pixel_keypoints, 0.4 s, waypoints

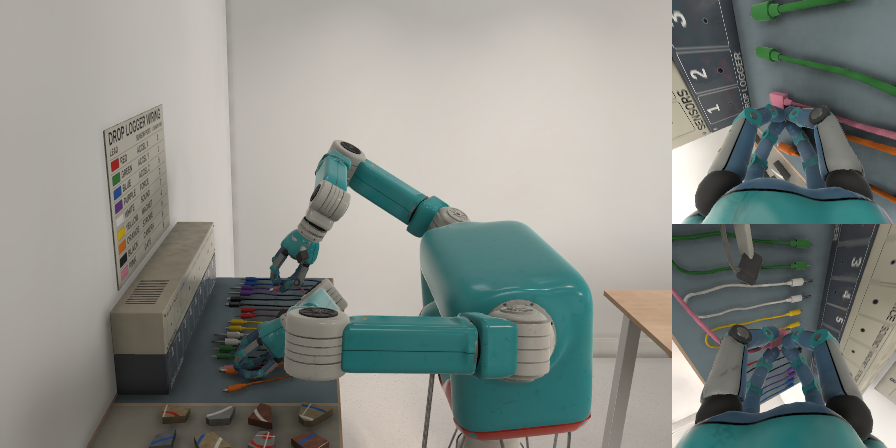R -123 127 1355, -52 82 24, -62 -55 56, 8, tips 0 -16 122, 6 0 117, 0 5 116, -17 0 122. L -188 281 1235, -78 62 14, 40 31 86, 3, tips 0 9 122, 7 0 121, 0 -7 121, -11 0 122. Base. Camera 650, 2 -96 -29

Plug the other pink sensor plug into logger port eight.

R470519500445590501440582498t499513494i491500494m500492496r524506485 L451656501407711498402710502t500495498i495500497m500505497r507500497
